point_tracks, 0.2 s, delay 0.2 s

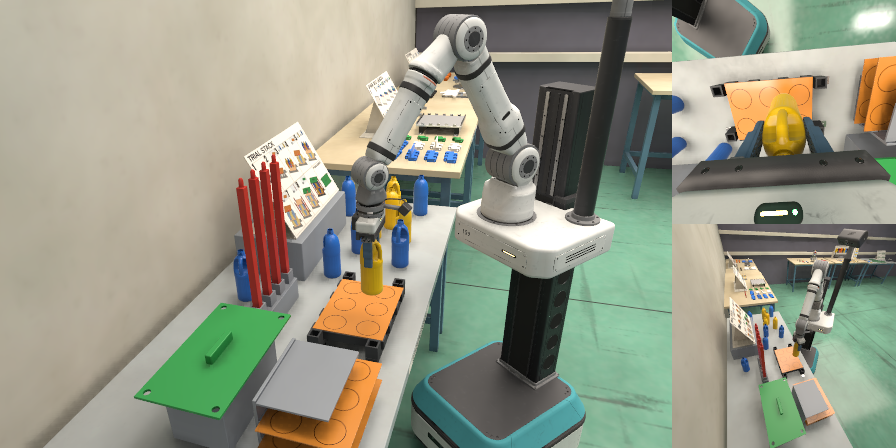R 90 83 1268, 5 90 44, -32 43 -85, 54. Base. Camera 868, -5 -90 -43
0: (369.8, 212.6, 1.216)
1: (374.3, 248.7, 1.300)
2: (366.9, 262.9, 1.237)
base: (0.000, 0.000, 0.000)

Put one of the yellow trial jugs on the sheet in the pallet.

0: (365.9, 241.7, 1.208)
1: (370.6, 276.8, 1.290)
2: (363.1, 291.6, 1.230)
